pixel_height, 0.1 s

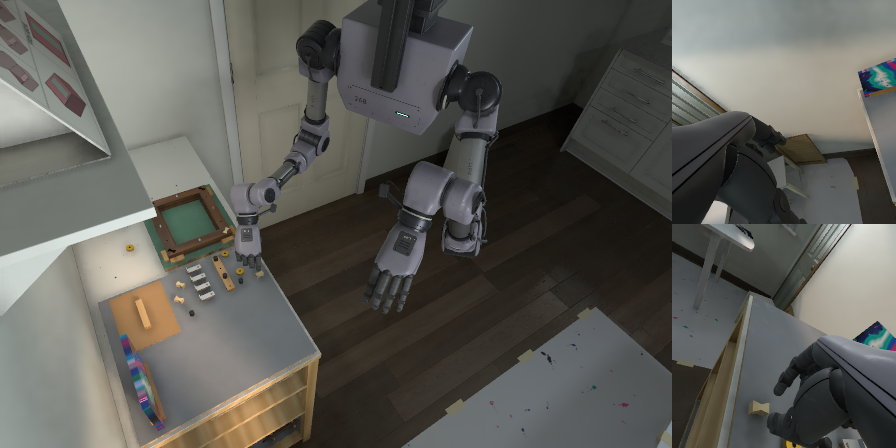R -169 1077 804, 1 100 -6, 14 -6 -99, 9, tips 15 30 124, 22 64 126, 5 43 74, -11 40 66, -27 38 59. L 153 705 499, 0 100 0, 47 0 88, 96, tips 15 12 123, 26 -105 124, 5 -106 125, -16 -106 122, -40 -102 103. Base. Camera 1142, 6 73 68, 100 -8 0

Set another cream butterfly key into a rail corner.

R255263065500501500499t500500500i500500500m500500499r500500500l500500499 L382280436 B500500500
